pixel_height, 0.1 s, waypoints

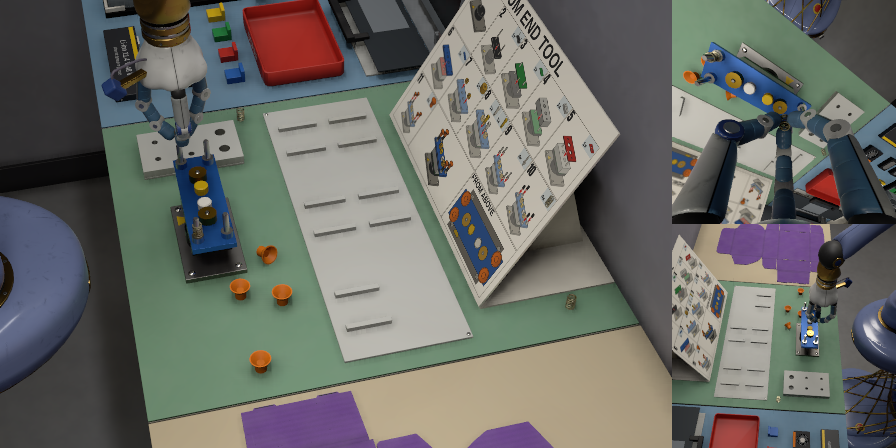R -208 923 1153, 1 100 -1, -29 1 96, 8, tips 0 -12 147, 12 6 147, -10 5 146. Base. Camera 1092, 0 69 73, 100 0 0

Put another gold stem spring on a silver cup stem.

R176122157501502501492t500502499i496497498m504497498 B500500500
